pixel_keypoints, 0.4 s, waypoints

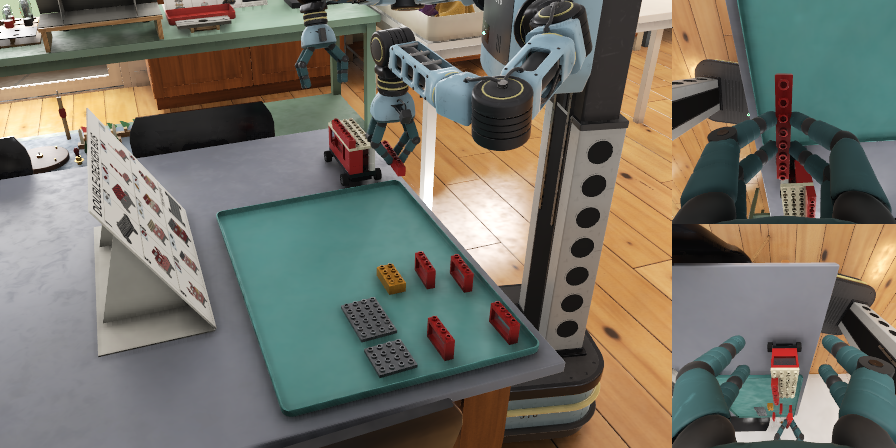R -30 -363 1725, 14 97 21, 95 -19 25, 80, tips 19 -48 131, 19 48 131, -19 48 131, -19 -48 131. L 115 -142 1390, 4 85 52, -97 15 -17, 9, tips 19 12 129, 19 -13 131, -19 -13 130, -19 12 130. Base. Camera 1510, -3 -85 -52

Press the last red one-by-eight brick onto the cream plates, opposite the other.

R480211500467288500507280501t500500500i500500500m500500500r500500500 L531259585528339582537337581t500480489i500534478m500533479r500467478 B500500500
